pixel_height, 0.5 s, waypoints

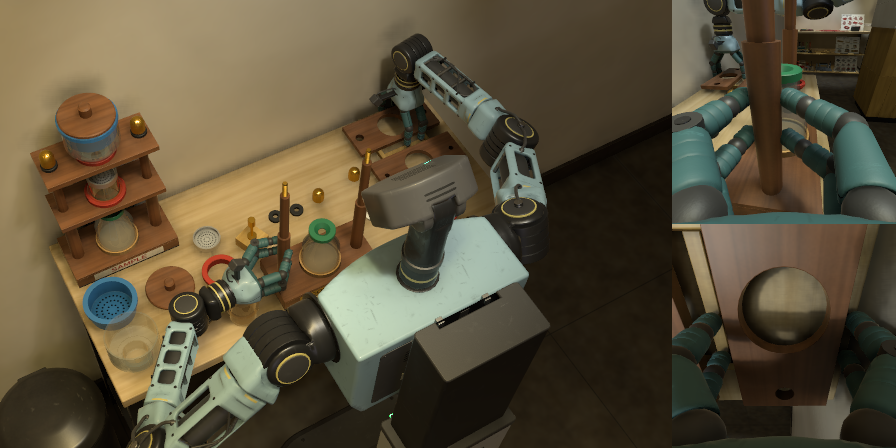R 241 1648 1393, 0 100 0, -50 0 87, 98, tips 18 -57 132, 19 57 131, -19 56 131, -19 -57 131. L -11 1545 950, 80 1 60, 60 1 -80, 19, tips 20 3 128, 19 -32 132, -19 -32 132, -19 3 127. Camera 1671, 5 83 56, 100 -6 0

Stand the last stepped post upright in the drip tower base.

R400120023500500500501t500500500i500500500m500500500r500500500 L285257125500500500520t500517501i500488499m500488499r500517502
